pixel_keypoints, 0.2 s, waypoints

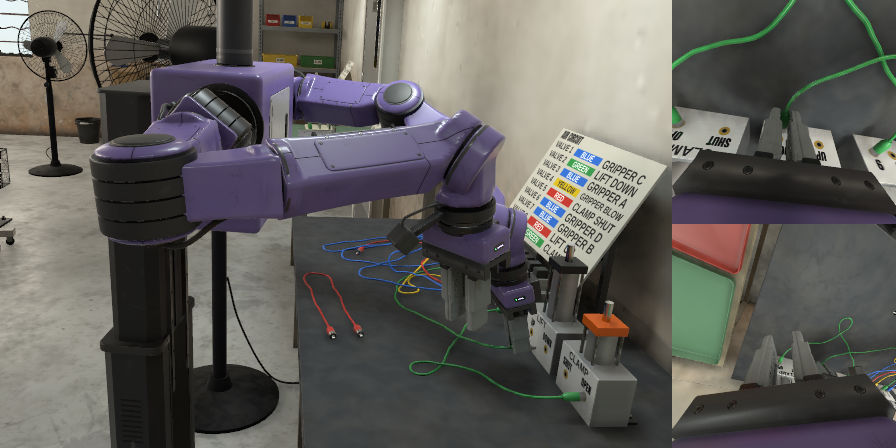R 161 110 776, 10 90 42, -64 -26 72, 23. L 311 202 1067, 23 92 31, -8 -30 95, 12. Base. Camera 541, 5 -95 -30

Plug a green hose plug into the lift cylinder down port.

R627500500 L672584501680673496685681506 B500500500
